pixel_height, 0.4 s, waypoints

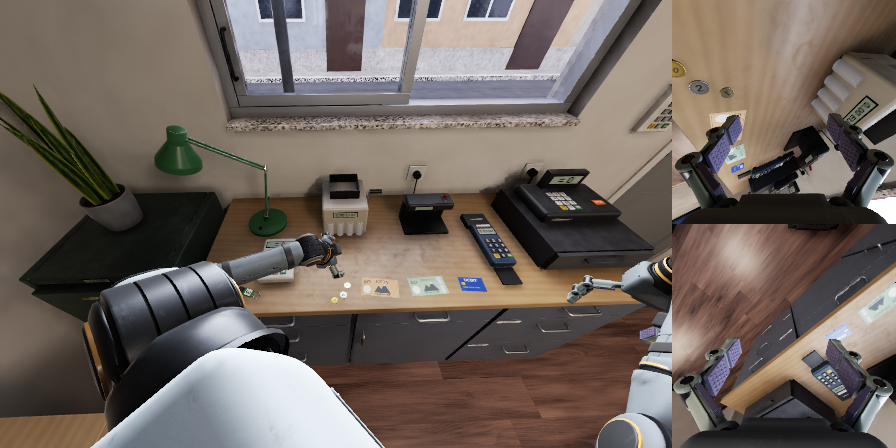R 559 482 200, 0 100 0, -73 0 68, 106. L 3 635 471, 31 80 51, -28 -44 85, 106. Camera 743, 0 71 70, 100 0 0

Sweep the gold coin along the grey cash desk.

R603316261500500500501 L334268091537518518500
